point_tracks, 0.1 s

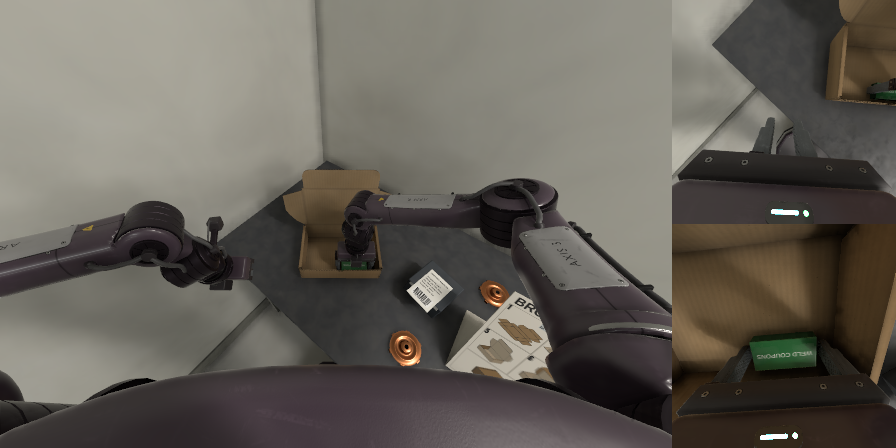R 61 142 759, 0 60 80, 100 0 -1, 95. L -240 123 571, 0 29 96, 100 0 -1, 26. Base. Head 0 53. Camera 711, 0 -60 -80
0: (355.4, 246.4, 0.664)
1: (335.9, 264.7, 0.760)
2: (369.9, 264.9, 0.759)
10: (217.2, 266.3, 0.456)
11: (250.1, 271.4, 0.571)
12: (232.0, 271.3, 0.571)
base: (0.000, 0.000, 0.000)
head: (0.000, 0.921)

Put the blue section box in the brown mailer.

0: (356.4, 239.2, 0.633)
1: (335.9, 259.2, 0.729)
2: (371.4, 259.4, 0.728)
10: (217.3, 266.2, 0.457)
11: (250.1, 271.3, 0.571)
12: (232.1, 271.2, 0.572)
